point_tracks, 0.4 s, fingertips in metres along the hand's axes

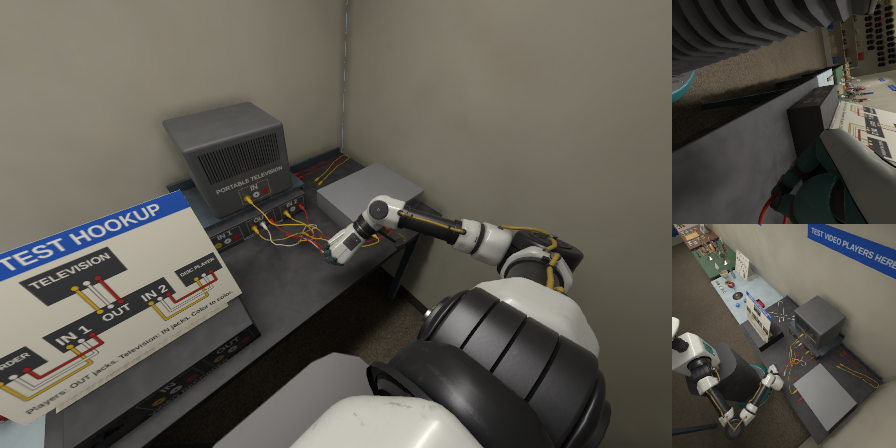R -14 107 682, -49 35 80, -53 61 -59, 0, tips 15 43 124, 17 50 125, 6 45 63, -10 43 56, -22 42 51. Base. Head -38 45. Camera 668, 1 -69 -73
0: (352.1, 247.6, 0.586)
1: (332.2, 255.7, 0.687)
2: (328.6, 260.4, 0.676)
3 thumb: (0.015, 0.043, 0.124)
4 index: (0.017, 0.050, 0.125)
5 middle: (0.006, 0.045, 0.063)
6 ring: (-0.010, 0.043, 0.056)
7 little: (-0.022, 0.042, 0.051)
base: (0.000, 0.000, 0.000)
head: (-0.667, 0.790)

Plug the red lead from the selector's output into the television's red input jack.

0: (353.3, 250.2, 0.576)
1: (333.0, 258.1, 0.677)
2: (329.4, 262.8, 0.666)
3 thumb: (0.017, 0.061, 0.117)
4 index: (0.020, 0.033, 0.118)
6 ring: (-0.010, 0.044, 0.056)
7 little: (-0.021, 0.041, 0.052)
